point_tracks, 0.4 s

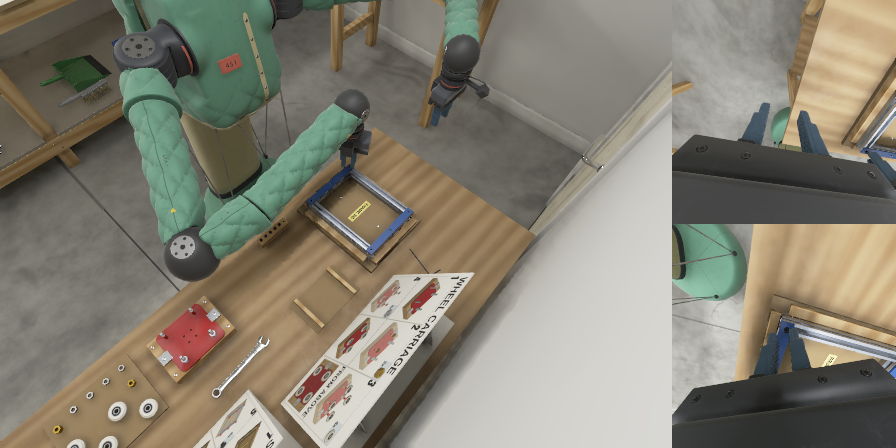R 35 -178 1127, -1 50 87, 97 20 -10, 16. L 300 -310 1128, -2 49 87, -68 63 -37, 40. Base. Camera 974, 2 -49 -87
0: (349.1, 132.5, 1.023)
1: (341.1, 160.3, 1.129)
2: (353.3, 162.7, 1.125)
10: (450.3, 82.4, 1.023)
11: (432.6, 121.4, 1.117)
12: (444.6, 110.5, 1.139)
base: (0.000, 0.000, 0.000)

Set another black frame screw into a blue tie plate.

0: (327.5, 143.5, 0.984)
1: (321.4, 171.3, 1.090)
2: (333.8, 173.7, 1.086)
10: (450.1, 82.4, 1.023)
11: (432.5, 121.4, 1.116)
12: (444.5, 110.5, 1.139)
